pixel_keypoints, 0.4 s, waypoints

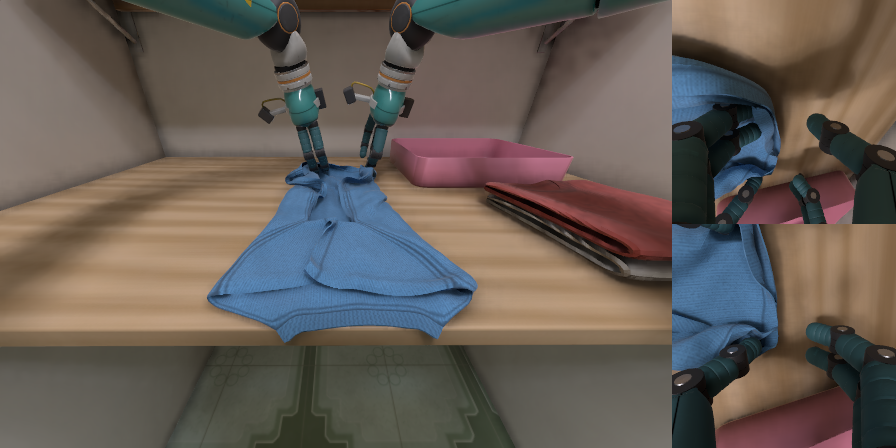R 73 -145 509, -18 67 72, 6 -73 69, 37, tips 0 -28 146, 12 26 146, -12 26 147. L -36 -143 505, 22 67 71, -8 -71 70, 38, tips 0 28 145, 12 -27 147, -12 -27 146. Base. Head 2 28. Camera 951, 0 -88 -47

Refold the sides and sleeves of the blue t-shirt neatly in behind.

R549308483531402517531374508t500500500i500500500m500501500 L459307492474373516475400526t500500500i500500500m500500500 E500500
